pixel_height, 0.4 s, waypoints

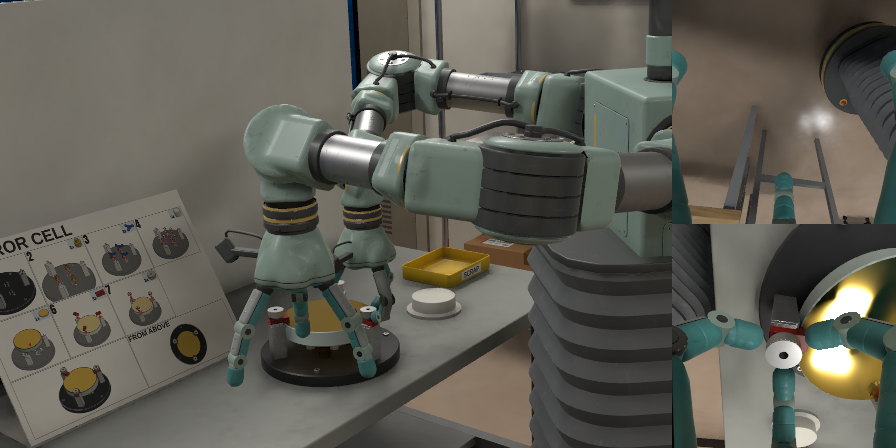R 17 556 1425, 0 100 -1, -47 1 88, 34, tips 0 -25 133, 22 13 133, -21 12 132. L -65 435 1008, 0 100 0, -2 0 100, 142, tips 0 82 147, 71 -41 147, -71 -41 147. Base. Camera 647, -2 27 96, 100 6 0

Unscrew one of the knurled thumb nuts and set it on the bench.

R368315091500623500500t500500500i500500500m501501500 L301354213 B500500501
